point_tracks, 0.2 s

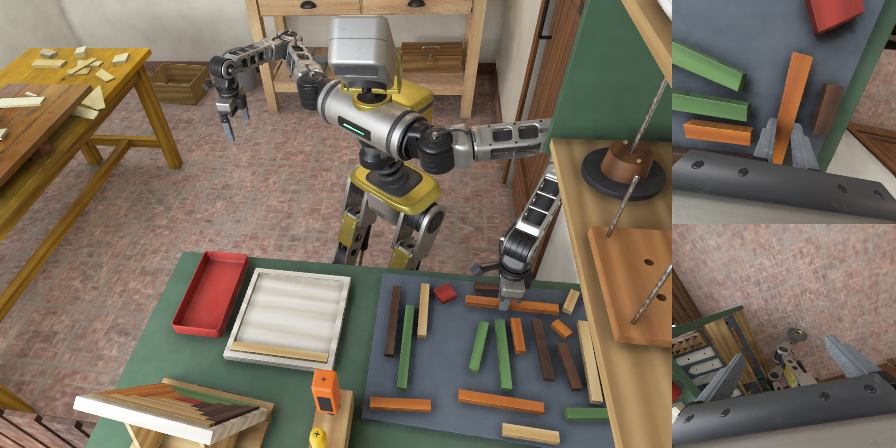R -318 -319 1550, 8 68 72, 27 -72 65, 110. L 416 191 1177, 8 69 72, 19 -72 67, 21. Base. Camera 1049, -8 -69 -72
0: (228.7, 93.1, 1.463)
1: (229.5, 137.4, 1.508)
2: (245.5, 114.2, 1.592)
10: (511.7, 270.1, 1.090)
11: (502.2, 293.1, 1.191)
12: (502.9, 306.7, 1.164)
base: (0.000, 0.000, 0.000)

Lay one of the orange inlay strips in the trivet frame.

0: (228.6, 93.1, 1.463)
1: (229.5, 137.4, 1.508)
2: (245.5, 114.2, 1.592)
10: (512.5, 267.2, 1.081)
11: (502.9, 292.0, 1.179)
12: (503.5, 302.7, 1.157)
